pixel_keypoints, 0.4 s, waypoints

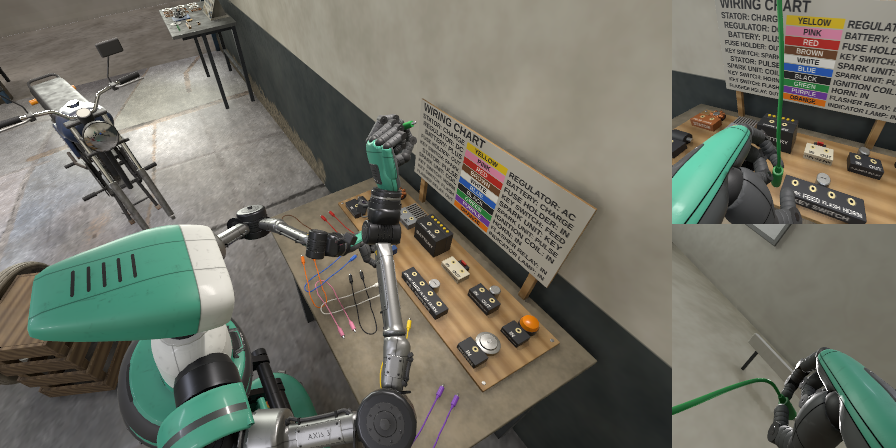R 138 -198 671, 64 -77 4, -69 -60 -41, 1, tips 19 35 106, 19 56 107, 6 45 63, -10 43 56, -22 42 51. L 142 94 984, 70 63 33, -45 75 -49, 11, tips 17 -28 106, 17 -66 108, 7 -43 74, -10 -40 66, -21 -39 60. Base. Camera 984, -8 -69 -72

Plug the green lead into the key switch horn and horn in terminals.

R531416500t502518492i504482486m500500500r500499500l500500500 L520504504545553500551537505t500500500i500500500m500500500r500500500l501500499
